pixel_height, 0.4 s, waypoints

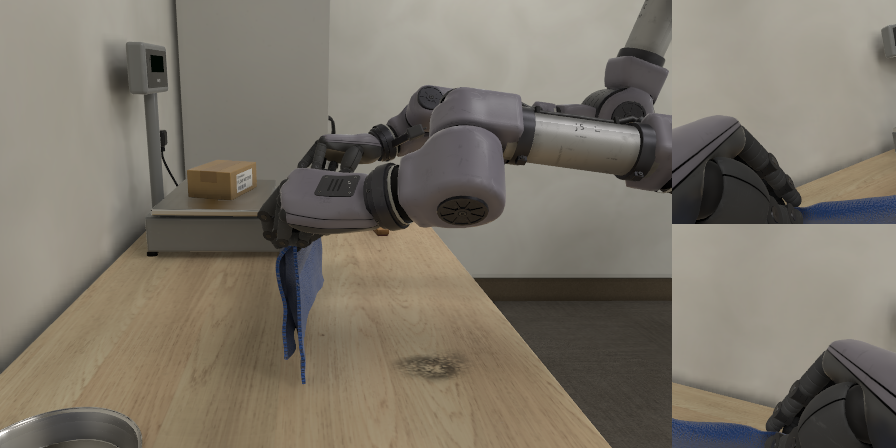R -29 185 859, -44 77 -45, -88 -46 7, 2, tips 15 38 125, 21 53 126, 5 56 124, -12 43 56, -28 40 51. L -47 185 594, -39 77 50, 88 47 -5, 1, tips 15 -40 125, 21 -55 127, 5 -58 125, -12 -43 56, -28 -40 51. Base. Camera 367, 1 27 96, 100 -2 0

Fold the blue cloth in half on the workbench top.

R315190181500500500498t501514495i499489496m500497499r500500500l500500500 L291237184500500500499t501484494i499511496m500505498r500500500l500500500 B500500500
